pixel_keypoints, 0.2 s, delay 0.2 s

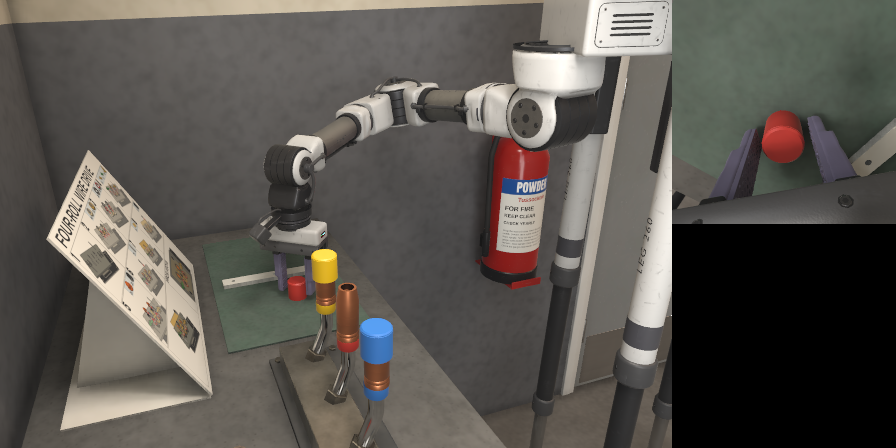R -71 110 972, 3 92 38, -94 -11 34, 44. Base. Camera 494, -3 -92 -38

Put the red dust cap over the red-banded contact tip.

R456498500474593501446585499
